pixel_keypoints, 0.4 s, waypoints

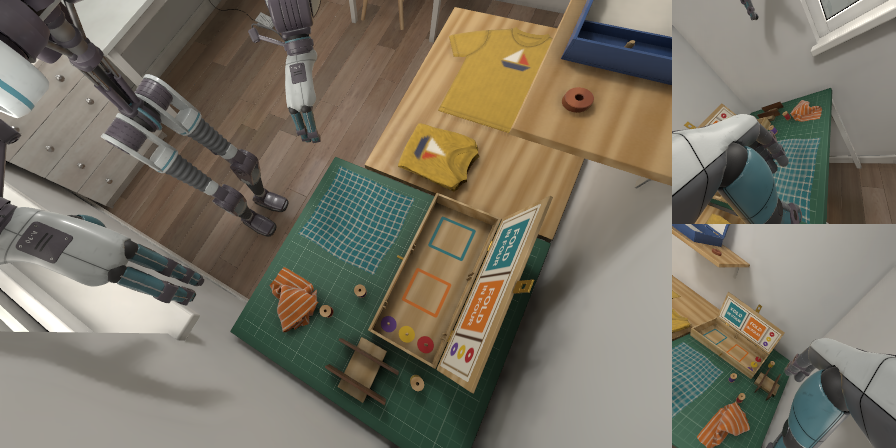R -274 62 475, 17 33 93, 89 35 -29, 119, tips 21 -13 152, 30 130 154, 6 130 155. L -68 -258 817, 18 41 89, -7 -90 43, 56, tips 21 -20 153, 30 -96 155, 6 -96 154. Base. Camera 1666, -17 -33 -93

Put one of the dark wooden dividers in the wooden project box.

R246527501287535500354587501 L460296501472332503473370498t500500500i500500500m500500500 B532565473
